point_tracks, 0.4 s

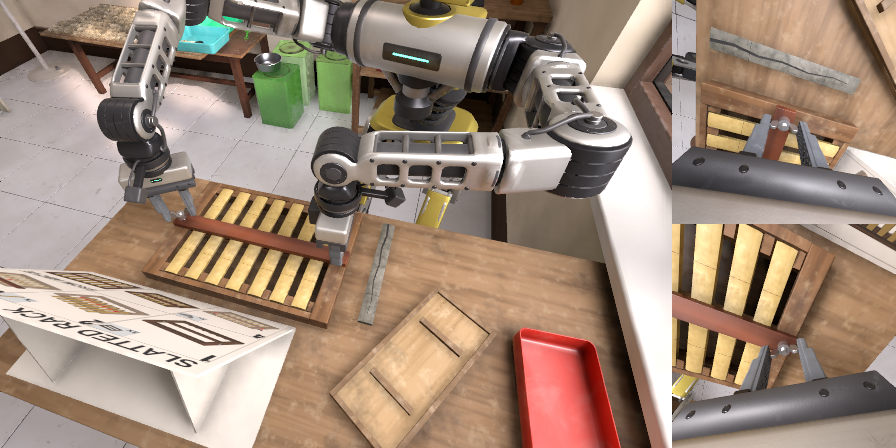R -313 -25 662, 1 63 78, -95 25 -20, 37. L 6 44 597, 2 63 77, -21 76 -62, 37. Base. Camera 553, -2 -63 -77
0: (152.1, 164.3, 0.569)
1: (192.8, 207.2, 0.668)
2: (163.2, 214.1, 0.657)
10: (337.3, 202.1, 0.504)
11: (334.7, 260.8, 0.579)
12: (341.3, 235.4, 0.614)
base: (0.000, 0.000, 0.000)

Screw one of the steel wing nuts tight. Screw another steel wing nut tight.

0: (151.8, 164.4, 0.569)
1: (187.3, 216.2, 0.653)
2: (169.2, 205.3, 0.672)
10: (337.3, 202.7, 0.505)
11: (324.6, 253.8, 0.590)
12: (351.2, 242.6, 0.605)
